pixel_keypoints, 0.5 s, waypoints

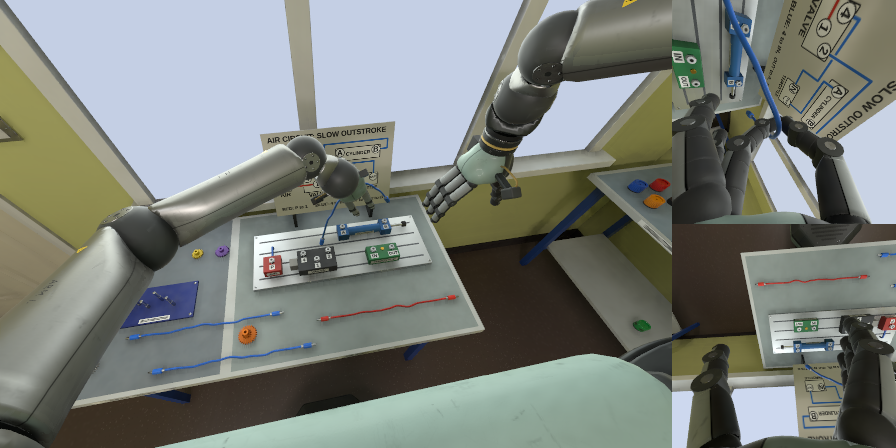R 276 -43 579, 0 62 79, -98 14 -11, 126, tips 0 -75 145, 23 74 147, 0 74 147, -23 74 147. L 45 -109 743, 17 -10 98, -42 -91 -2, 0, tips 0 3 145, 23 -78 145, 0 -7 148, -23 -77 145. Base. Camera 844, 0 -62 -79

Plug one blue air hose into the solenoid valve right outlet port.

R651401500657462500594475500 L508432513514435511518443509t500472481i500500500m500544465r500499500 B500500500
